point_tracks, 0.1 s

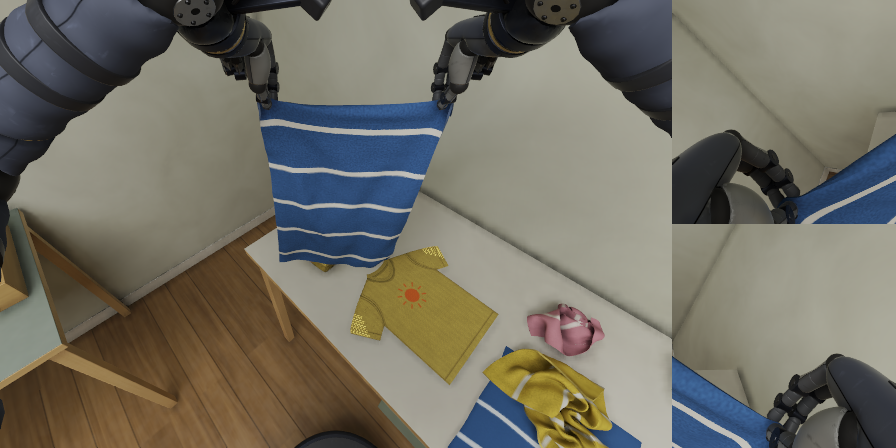R 161 -182 425, 0 48 88, 0 -88 48, 0, tips 19 44 122, 23 58 125, 5 54 123, -10 43 56, -22 42 51. L -102 -183 426, 0 48 88, 1 88 -48, 0, tips 15 -44 121, 23 -58 124, 6 -58 124, -10 -43 56, -22 -42 51. Base. Head 0 49. Camera 803, 0 -66 -75
0: (479.7, 6.6, 0.320)
1: (445.3, 104.0, 0.420)
2: (442.8, 94.9, 0.429)
3: (0.019, 0.044, 0.122)
4: (0.023, 0.058, 0.125)
5: (0.005, 0.054, 0.123)
6: (-0.010, 0.043, 0.056)
7: (-0.022, 0.042, 0.051)
10: (243.2, 7.2, 0.321)
11: (265.1, 104.1, 0.421)
12: (266.6, 95.1, 0.431)
13: (0.015, -0.044, 0.121)
14: (0.023, -0.058, 0.124)
15: (0.006, -0.058, 0.124)
16: (-0.010, -0.043, 0.056)
17: (-0.022, -0.042, 0.051)
base: (0.000, 0.000, 0.000)
head: (-0.001, 0.850)

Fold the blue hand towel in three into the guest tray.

0: (480.0, 6.3, 0.319)
1: (445.4, 103.9, 0.419)
2: (442.9, 94.9, 0.428)
3: (0.018, 0.060, 0.115)
4: (0.021, 0.046, 0.120)
5: (0.005, 0.046, 0.119)
7: (-0.021, 0.041, 0.052)
10: (242.7, 6.9, 0.320)
11: (264.8, 104.2, 0.420)
12: (266.3, 95.0, 0.430)
13: (0.018, -0.061, 0.114)
14: (0.021, -0.049, 0.121)
15: (0.006, -0.049, 0.120)
17: (-0.021, -0.041, 0.052)
base: (0.000, 0.000, 0.124)
